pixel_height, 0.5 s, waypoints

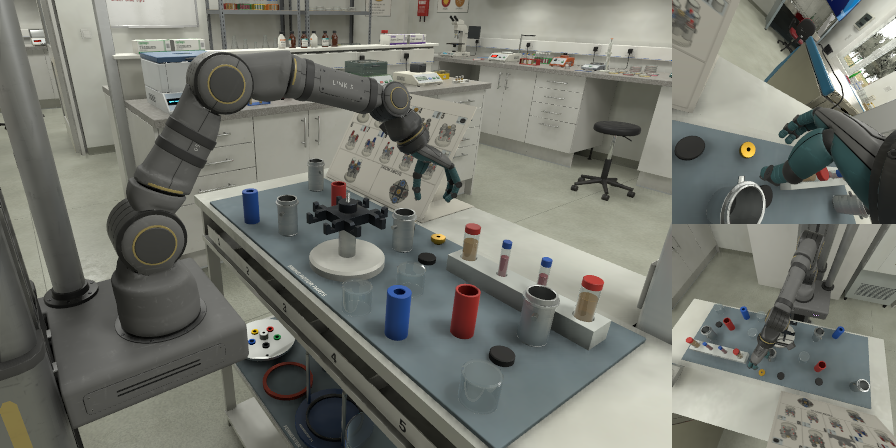R 202 338 884, -1 100 -1, 100 1 4, 46, tips 13 10 105, 17 68 105, 3 69 105. Base. Camera 462, 0 42 91, 100 -1 0

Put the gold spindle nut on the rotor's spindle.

R441219063501525499501t500500500i500500500
